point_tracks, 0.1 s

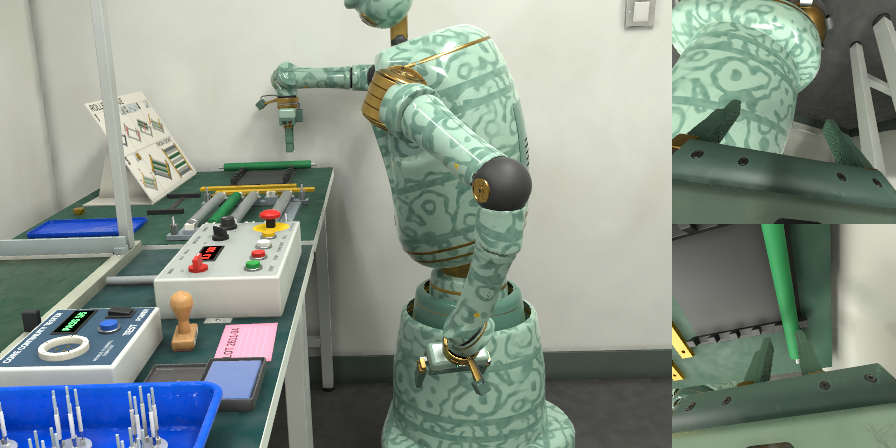R -140 -233 2196, 5 97 24, 1 -25 97, 30. L 226 311 1460, -6 59 80, -99 9 -13, 110. Base. Camera 1165, -4 -97 -25
0: (286.7, 106.8, 2.167)
1: (288.5, 147.6, 2.172)
2: (289.7, 145.3, 2.221)
10: (457.9, 349.6, 1.364)
11: (415.3, 380.2, 1.451)
12: (477.3, 372.7, 1.469)
base: (0.000, 0.000, 0.000)

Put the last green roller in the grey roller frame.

0: (287.9, 109.9, 2.179)
1: (289.4, 150.6, 2.185)
2: (291.0, 148.1, 2.234)
